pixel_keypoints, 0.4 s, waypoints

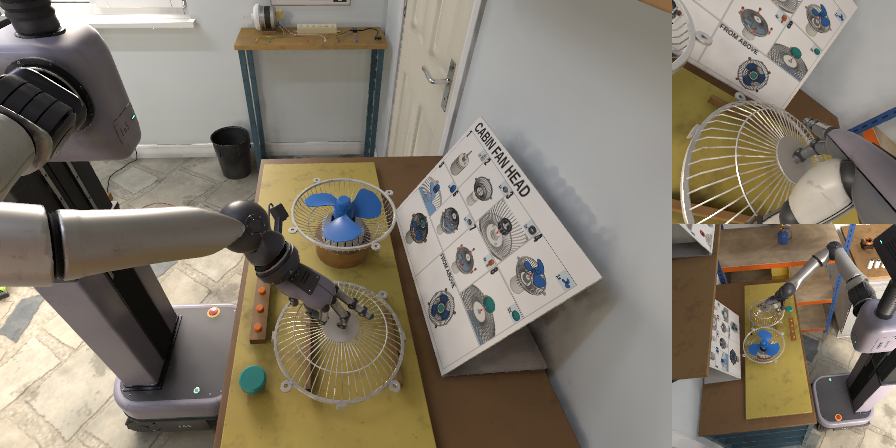R -29 139 597, -1 67 75, 93 29 -24, 81, tips 12 -3 104, 23 122 80, 3 79 106, -9 34 55. Base. Camera 630, 1 -72 -69

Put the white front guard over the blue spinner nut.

R479541459453594465511627463t500500500i500501499m500499500r500500500 B500500500
